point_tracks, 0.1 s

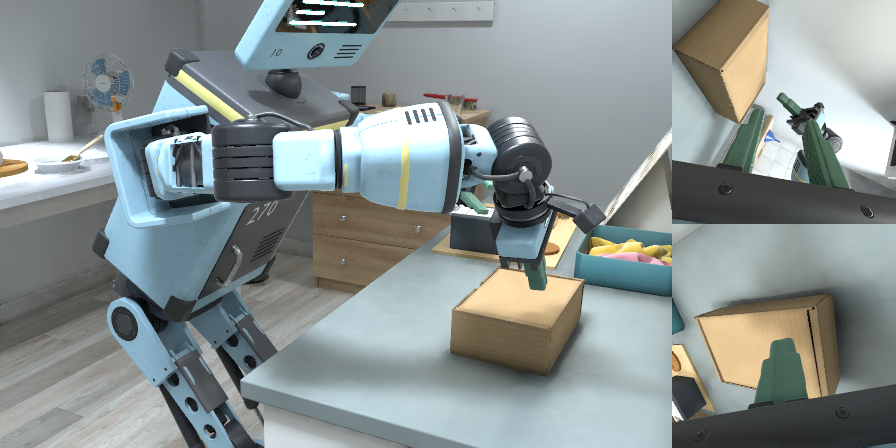R 273 75 903, 31 75 59, -42 66 -62, 0. L 267 -48 1193, 26 47 -85, 22 -88 -42, 37. Base. Camera 447, 1 -96 -27
0: (524.3, 211.3, 0.832)
1: (538.4, 273.3, 0.909)
2: (534.9, 283.8, 0.897)
10: (456.3, 169.5, 1.295)
11: (489.1, 181.6, 1.181)
12: (479.0, 210.5, 1.205)
base: (0.000, 0.000, 0.000)

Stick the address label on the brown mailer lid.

0: (519.5, 204.8, 0.838)
1: (533.2, 270.0, 0.911)
2: (528.5, 281.6, 0.896)
10: (458.8, 170.1, 1.339)
11: (489.0, 178.0, 1.223)
12: (482.0, 205.0, 1.243)
